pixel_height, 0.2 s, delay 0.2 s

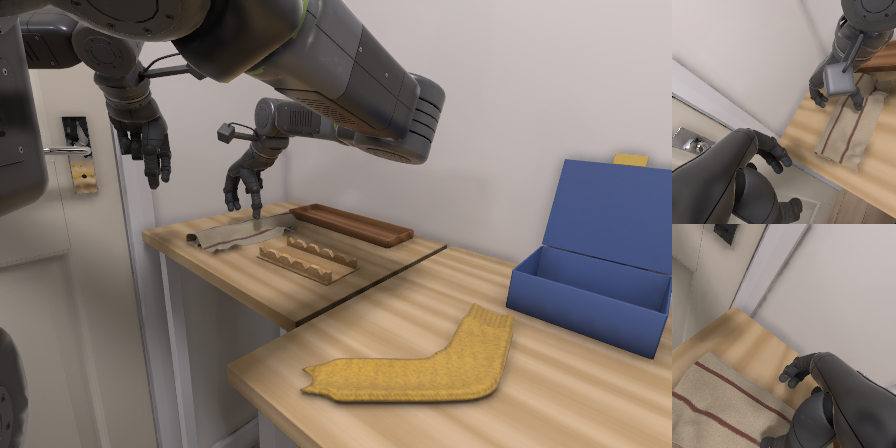R -192 219 784, 0 100 0, -72 0 69, 68, tips 15 5 125, 24 88 125, 6 88 125, -10 41 66, -21 39 59. L -296 123 620, 0 100 0, 26 0 -97, 38, tips 15 -21 124, 24 -74 126, 6 -73 126, -10 -40 66, -22 -39 59. Base. Camera 273, 1 30 95, 100 -3 0

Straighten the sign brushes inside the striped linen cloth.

R243220026500501499499t500500500i500500500m500500500r500500500l500500500 L156176151t500500500r500500500l500500500 B500500500
